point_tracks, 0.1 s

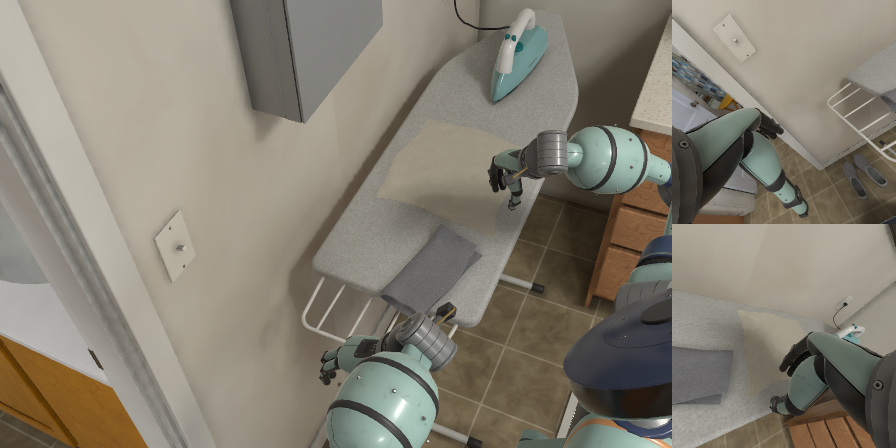R 340 -58 1494, 8 67 73, -34 -67 66, 41, tips 15 19 124, 21 75 125, 4 75 125, -13 75 121. L 50 247 1175, 8 67 74, 89 29 -36, 96, tips 15 12 123, 21 -106 124, 4 -106 125, -13 -107 122. Camera 2097, -8 -67 -74
0: (509.8, 149.5, 1.405)
1: (511.5, 203.9, 1.474)
2: (496.8, 184.4, 1.513)
3: (0.015, 0.019, 0.124)
4: (0.021, 0.075, 0.125)
5: (0.004, 0.075, 0.125)
6: (-0.013, 0.075, 0.121)
10: (362.7, 336.7, 1.086)
11: (400.5, 392.7, 1.154)
12: (334.4, 366.0, 1.196)
13: (0.015, 0.012, 0.123)
14: (0.021, -0.106, 0.124)
15: (0.004, -0.106, 0.125)
16: (-0.013, -0.107, 0.122)

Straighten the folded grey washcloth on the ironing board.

0: (504.1, 153.9, 1.412)
1: (504.1, 208.2, 1.479)
2: (494.0, 190.0, 1.517)
3: (0.015, 0.023, 0.124)
4: (0.021, 0.073, 0.125)
5: (0.004, 0.073, 0.125)
6: (-0.013, 0.072, 0.121)
10: (362.4, 336.9, 1.087)
11: (400.2, 392.8, 1.154)
12: (334.1, 366.1, 1.196)
